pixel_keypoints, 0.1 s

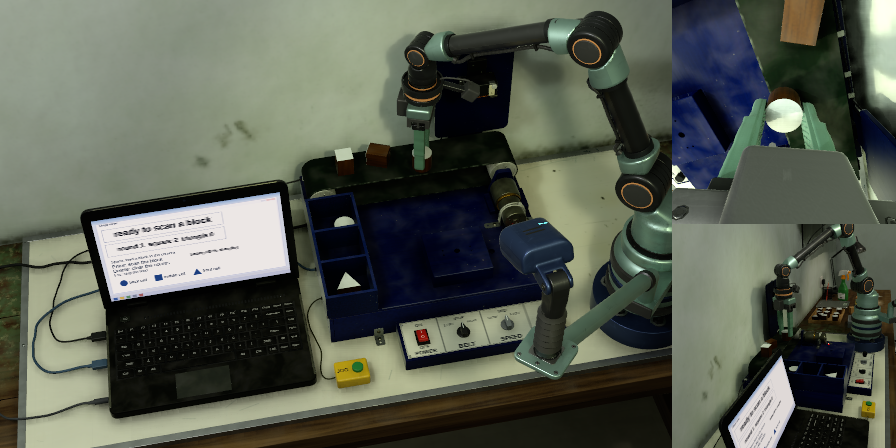R 151 -123 1970, 5 67 74, 23 -73 65, 33. Camera 1482, -5 -67 -74

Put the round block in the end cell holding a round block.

R573319484571403490573391479
